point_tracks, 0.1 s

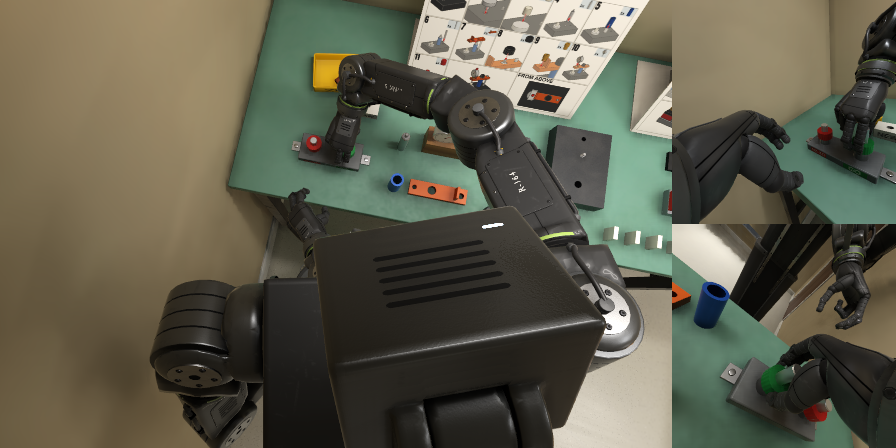R 24 -174 984, -4 15 99, -33 93 -15, 29, tips 12 18 105, 20 60 106, 5 58 105, -8 36 47, -19 35 43. L -46 -46 902, 17 -43 89, 78 61 15, 39, tips 12 -13 104, 20 -66 105, 5 -65 105, -9 -34 56, -18 -33 50. Base. Camera 1004, 0 -15 -99
0: (348.7, 128.9, 0.865)
1: (348.6, 138.6, 0.987)
2: (341.8, 157.6, 0.980)
3: (0.012, 0.018, 0.105)
4: (0.020, 0.060, 0.106)
5: (0.005, 0.058, 0.105)
6: (-0.008, 0.036, 0.047)
7: (-0.019, 0.035, 0.043)
10: (299.9, 225.9, 0.795)
11: (324.4, 210.1, 0.907)
12: (302.4, 192.8, 0.898)
13: (0.012, -0.013, 0.104)
14: (0.020, -0.066, 0.105)
15: (0.005, -0.065, 0.105)
16: (-0.009, -0.034, 0.056)
17: (-0.018, -0.033, 0.050)
base: (0.000, 0.000, 0.000)

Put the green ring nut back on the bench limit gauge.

0: (347.0, 129.7, 0.867)
1: (350.8, 143.5, 0.987)
2: (340.4, 153.3, 0.984)
3: (0.015, 0.030, 0.102)
4: (0.018, 0.049, 0.103)
5: (0.005, 0.055, 0.105)
6: (-0.009, 0.037, 0.048)
7: (-0.018, 0.035, 0.043)
10: (299.8, 225.7, 0.796)
11: (324.3, 209.9, 0.907)
12: (302.2, 192.6, 0.898)
13: (0.013, -0.013, 0.104)
17: (-0.017, -0.033, 0.049)
